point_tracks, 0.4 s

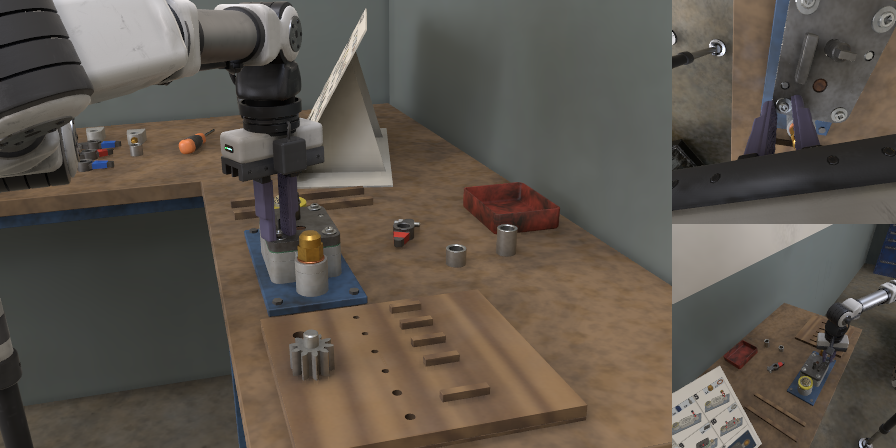R -69 4 843, 3 93 36, 79 -24 56, 18. Base. Camera 383, -3 -93 -36
0: (270.8, 127.0, 0.800)
1: (263.8, 229.9, 0.832)
2: (290.3, 222.2, 0.853)
base: (0.000, 0.000, 0.000)

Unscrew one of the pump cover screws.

0: (270.7, 127.4, 0.799)
1: (262.0, 225.6, 0.846)
2: (292.4, 227.1, 0.838)
